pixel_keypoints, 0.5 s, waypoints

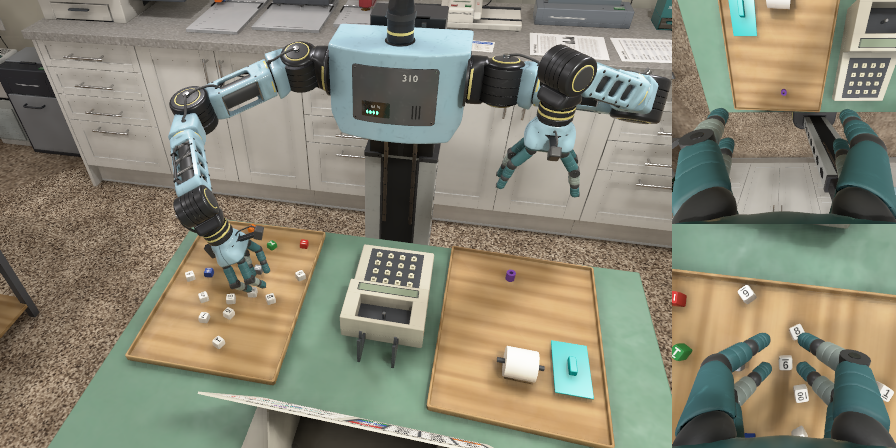R -176 118 1168, 45 70 56, -9 66 -75, 28, tips 19 -22 131, 19 22 131, -19 22 131, -19 -22 131. L 380 -82 998, 4 75 66, -97 -13 20, 112, tips 19 66 131, 19 -66 131, -19 -66 131, -19 66 131. Base. Camera 909, -4 -75 -66

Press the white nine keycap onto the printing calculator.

R391538514424578515419605511t500500500i500500500m500500500r500500500 L714351500663428500736440500 B500500500
